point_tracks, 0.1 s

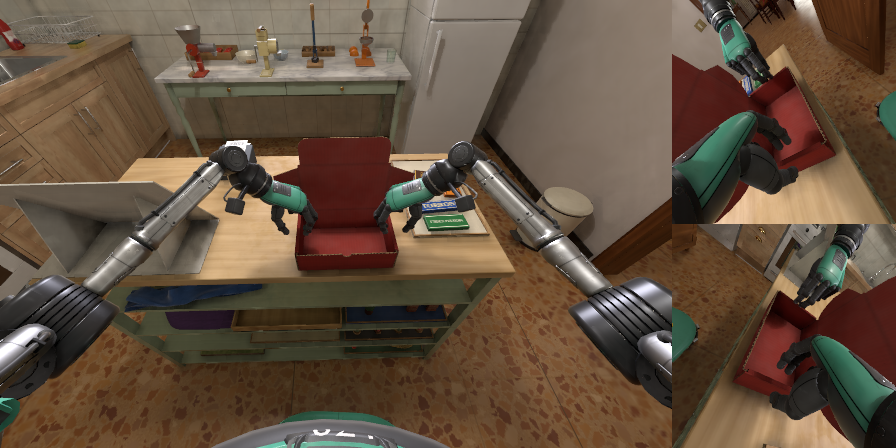R 147 9 634, 0 67 74, -100 -7 6, 34, tips 15 23 124, 23 72 125, 6 71 125, -10 40 60, -22 41 54. L -100 13 632, 0 68 74, -99 9 -9, 32, tips 15 -25 124, 24 -72 125, 6 -72 125, -10 -42 59, -22 -40 54. Base. Head 2 45. Camera 1394, 0 -68 -74
0: (404.7, 189.3, 0.545)
1: (405.7, 227.6, 0.633)
2: (383.8, 226.0, 0.636)
3: (0.015, 0.023, 0.124)
4: (0.023, 0.072, 0.125)
5: (0.006, 0.071, 0.125)
6: (-0.010, 0.040, 0.060)
7: (-0.022, 0.041, 0.054)
10: (287.7, 190.9, 0.544)
11: (283.6, 229.5, 0.630)
12: (305.0, 227.5, 0.634)
13: (0.015, -0.025, 0.124)
14: (0.024, -0.072, 0.125)
15: (0.006, -0.072, 0.125)
16: (-0.010, -0.042, 0.059)
17: (-0.022, -0.040, 0.054)
base: (0.000, 0.000, 0.000)
head: (0.038, 0.785)

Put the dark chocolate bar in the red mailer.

0: (422.9, 183.9, 0.508)
1: (420.7, 226.2, 0.595)
2: (396.1, 222.4, 0.601)
3: (0.015, 0.021, 0.124)
4: (0.023, 0.073, 0.125)
5: (0.006, 0.072, 0.125)
6: (-0.010, 0.040, 0.062)
7: (-0.022, 0.040, 0.057)
10: (269.2, 184.9, 0.511)
11: (268.4, 227.2, 0.597)
12: (292.7, 223.0, 0.603)
13: (0.015, -0.022, 0.124)
14: (0.024, -0.073, 0.125)
15: (0.006, -0.073, 0.125)
16: (-0.010, -0.040, 0.064)
17: (-0.022, -0.040, 0.055)
head: (0.035, 0.784)
